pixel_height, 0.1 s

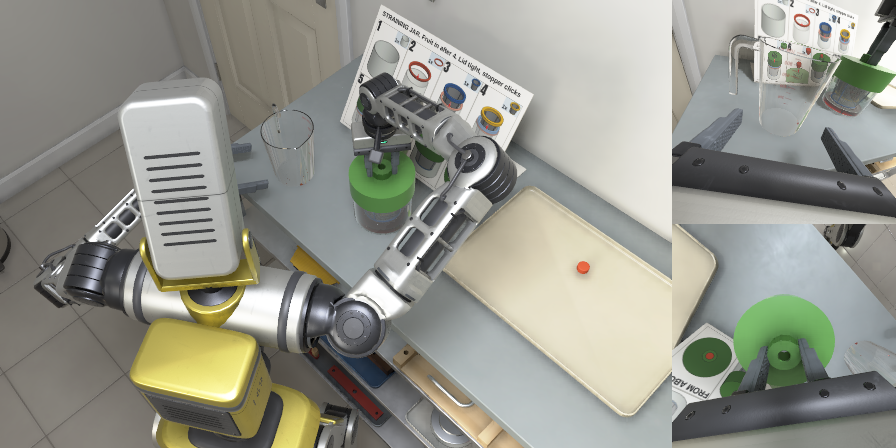R 17 1075 907, 0 100 0, -100 0 -8, 40. L -267 1160 1003, 89 26 37, 38 -1 -93, 110. Base. Camera 1229, -6 81 58, 100 7 0

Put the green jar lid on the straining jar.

R381168151500500500480 L253165069 B500500500
